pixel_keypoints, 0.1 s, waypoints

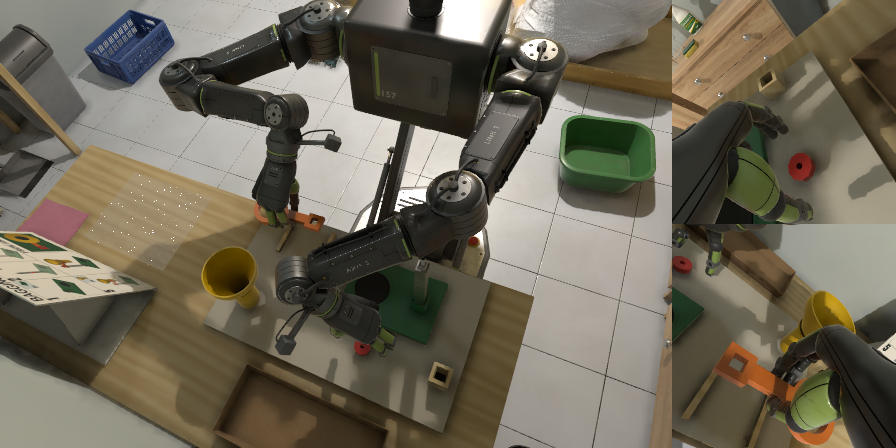R -96 -17 966, 13 51 85, -42 81 -42, 15, tips 15 29 124, 24 58 125, 6 59 125, -10 42 56, -22 41 51. L 49 229 901, 13 50 85, -93 -23 28, 81, tips 15 2 124, 23 -93 125, 6 -96 125, -10 -40 66, -21 -39 59. Base. Camera 947, -12 -51 -85

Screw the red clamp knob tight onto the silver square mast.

R440438500455481497451493504t502516496i498492497m500493496r500500500l500500500 L519649521506669516544687522t500488500i500511500m500512500r500499499l500500500 B500500500
